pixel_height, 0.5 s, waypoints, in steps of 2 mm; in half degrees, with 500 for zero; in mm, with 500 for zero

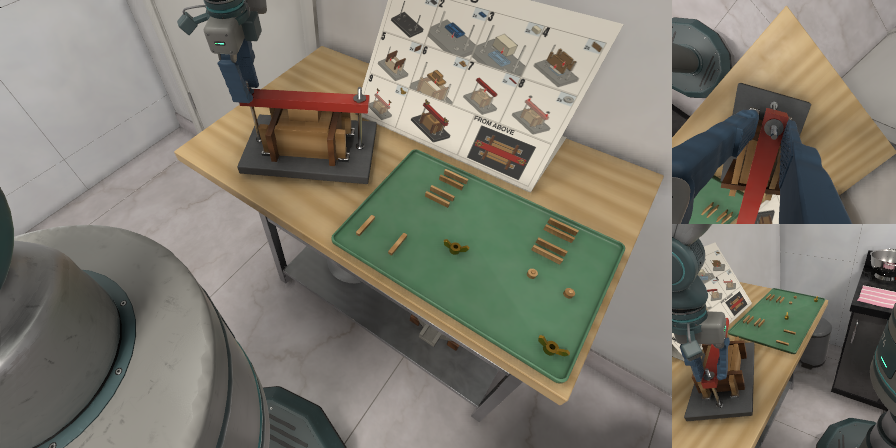R -190 452 686, 1 100 9, 16 -9 98, 33. Camera 1412, -4 80 60, 100 5 0

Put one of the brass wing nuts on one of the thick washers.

R246073489500499500505
